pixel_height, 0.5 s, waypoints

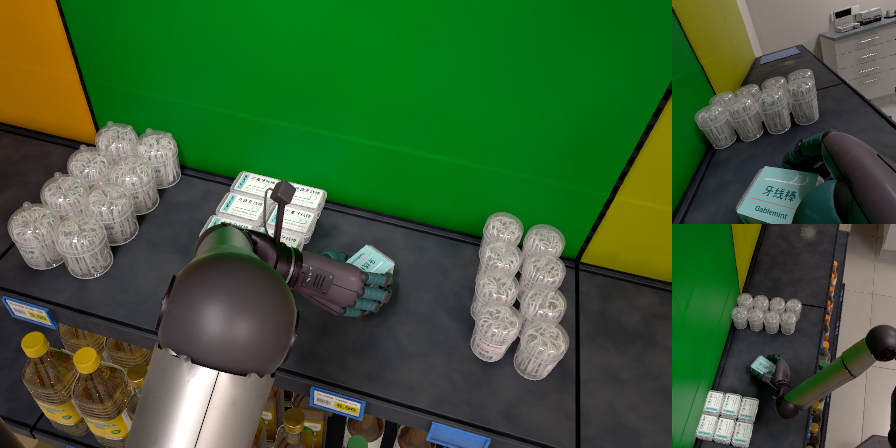R 84 690 562, 52 60 60, 78 -7 -62, 51, tips 16 13 124, 21 79 125, 4 78 125, -13 76 122, -27 76 109. Camera 728, 4 72 69, 100 -5 0

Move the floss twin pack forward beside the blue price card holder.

R367266050500500500485t501524496i499486498m500490498r500497499l500497500
